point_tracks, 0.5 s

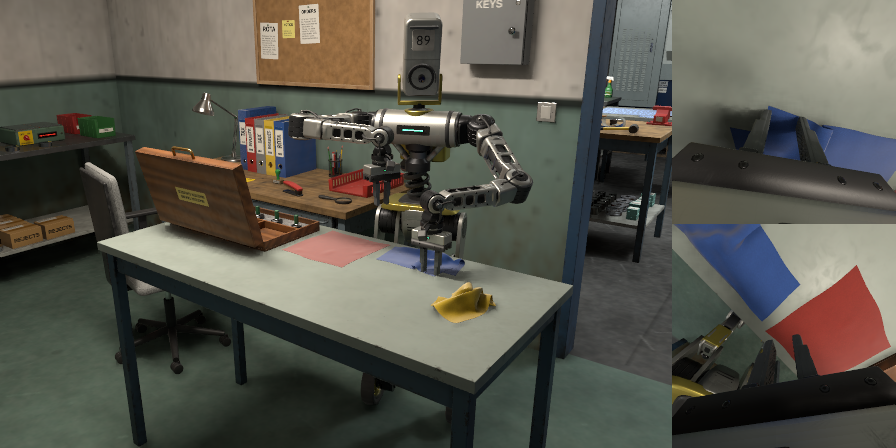R 147 -74 1898, 1 95 30, -90 14 -42, 24. L 282 135 1761, 1 95 30, -76 -19 62, 34. Base. Camera 680, -1 -95 -30
0: (381.1, 163.4, 1.861)
1: (386.5, 199.2, 1.907)
2: (374.7, 200.9, 1.888)
10: (430.8, 230.2, 1.725)
11: (421.6, 266.2, 1.778)
12: (437.3, 270.4, 1.744)
base: (0.000, 0.000, 0.000)

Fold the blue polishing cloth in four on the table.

0: (381.1, 163.5, 1.861)
1: (386.5, 199.3, 1.906)
2: (374.7, 201.0, 1.888)
10: (430.4, 231.3, 1.726)
11: (422.5, 267.6, 1.777)
12: (435.9, 271.2, 1.748)
